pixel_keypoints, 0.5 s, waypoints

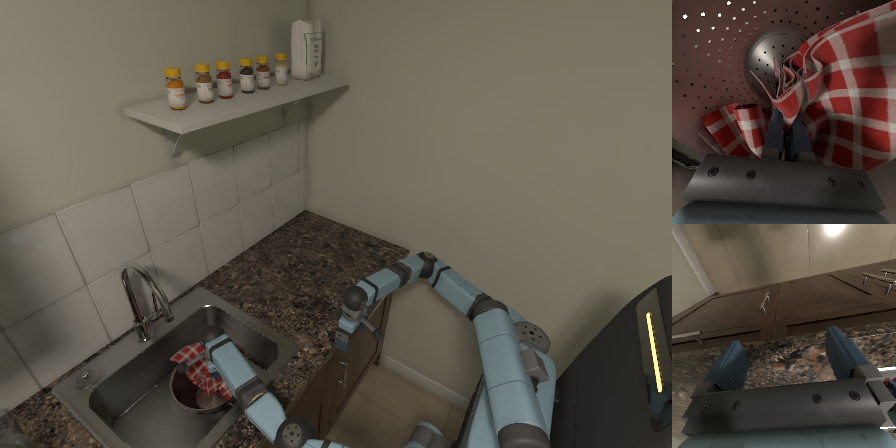R 48 372 1187, -6 84 54, -53 44 -72, 94. L -384 489 1175, -6 84 55, -33 -53 78, 7. Camera 1921, 6 -84 -54

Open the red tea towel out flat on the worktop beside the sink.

R516627500 L387650484390684482391691488
